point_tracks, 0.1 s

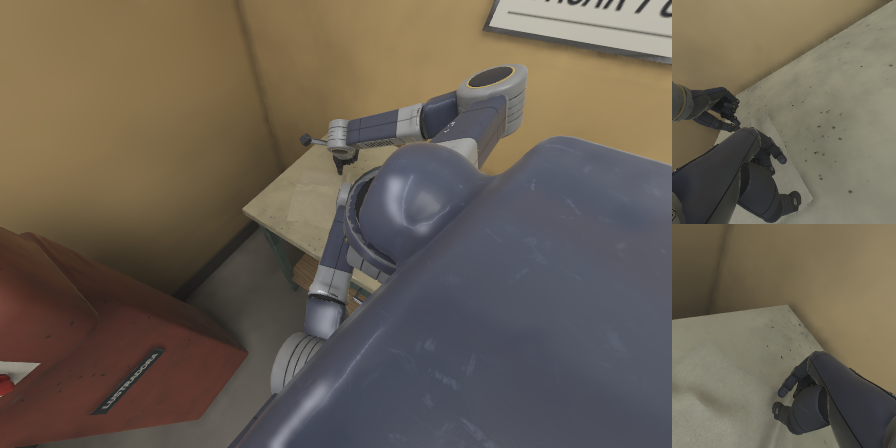R 18 -190 784, 0 56 83, 17 -82 55, 0, tips 15 36 124, 16 59 124, 6 44 74, -10 40 65, -21 39 59. L 74 -22 686, 1 56 83, -17 82 -55, 25, tips 15 -19 125, 15 -75 125, 6 -44 75, -10 -40 66, -22 -39 60. Camera 1463, 0 -56 -83
0: (340.7, 138.7, 0.685)
1: (339.5, 170.6, 0.779)
2: (340.5, 166.7, 0.790)
3: (0.015, 0.036, 0.124)
4: (0.016, 0.059, 0.124)
5: (0.006, 0.044, 0.074)
6: (-0.010, 0.040, 0.065)
7: (-0.021, 0.039, 0.059)
10: (363.1, 189.1, 0.587)
11: (358.4, 222.0, 0.674)
12: (360.1, 210.1, 0.699)
13: (0.015, -0.019, 0.125)
14: (0.015, -0.075, 0.125)
15: (0.006, -0.044, 0.075)
16: (-0.010, -0.040, 0.066)
17: (-0.022, -0.039, 0.060)

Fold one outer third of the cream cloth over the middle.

0: (340.5, 138.8, 0.685)
1: (339.4, 170.8, 0.779)
2: (340.4, 166.6, 0.790)
3: (0.015, 0.035, 0.125)
4: (0.016, 0.061, 0.125)
10: (363.1, 189.1, 0.587)
11: (358.5, 222.0, 0.674)
12: (360.1, 210.1, 0.699)
17: (-0.021, -0.039, 0.060)
